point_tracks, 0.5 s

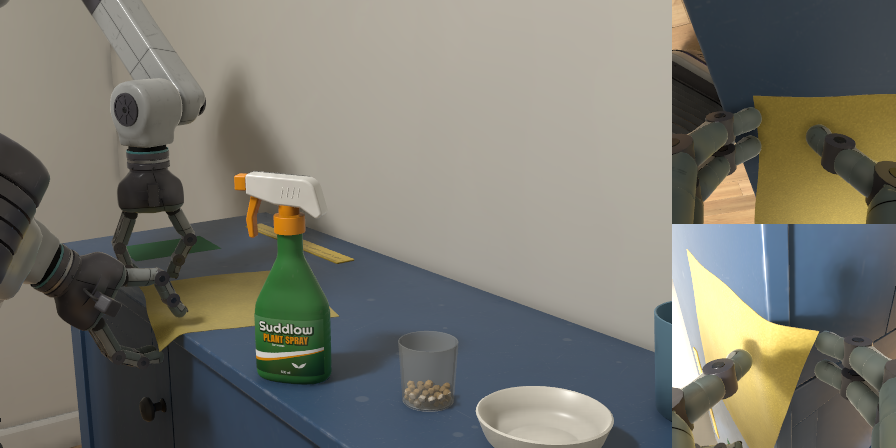R -218 134 1149, 65 50 57, -50 85 -17, 45, tips 0 -32 145, 12 30 146, -12 30 146. L -262 66 1324, 2 97 23, 95 -9 29, 32, tips 0 25 145, 12 -24 147, -12 -24 147. Camera 1191, -2 -97 -23
0: (83.9, 285.9, 1.080)
1: (175.0, 307.0, 1.154)
2: (147.5, 352.1, 1.143)
3: (0.000, -0.032, 0.145)
4: (0.012, 0.030, 0.146)
5: (-0.012, 0.030, 0.146)
10: (149.1, 187.0, 1.296)
11: (172.5, 266.6, 1.332)
12: (136.2, 270.2, 1.316)
13: (0.000, 0.025, 0.145)
14: (0.012, -0.024, 0.147)
15: (-0.012, -0.024, 0.147)

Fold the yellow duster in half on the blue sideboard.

0: (92.2, 286.7, 1.086)
1: (182.5, 307.0, 1.160)
2: (155.2, 352.2, 1.150)
4: (0.012, 0.031, 0.146)
5: (-0.012, 0.031, 0.146)
10: (148.8, 196.7, 1.297)
11: (172.1, 275.9, 1.333)
12: (135.9, 279.6, 1.318)
13: (0.000, 0.024, 0.145)
14: (0.012, -0.025, 0.146)
